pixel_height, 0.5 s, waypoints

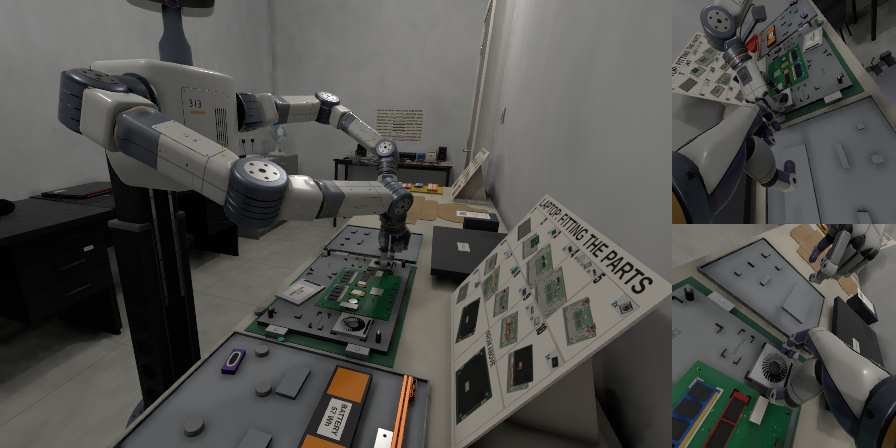R 147 361 817, -2 100 -5, 31 5 95, 59, tips 15 9 124, 24 83 126, 7 83 125, -10 43 56, -22 42 51. L 151 289 996, 0 100 0, 7 0 100, 34, tips 15 -13 109, 15 -80 110, 6 -44 75, -10 -40 66, -21 -39 60. Base. Camera 380, 1 30 95, 100 -3 0

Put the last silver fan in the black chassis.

R386261017500500501485t501514499i499493500m500493499r500500500l500500500 L380217091500500500499t500500500i500500499m500500500r500500500l500500501
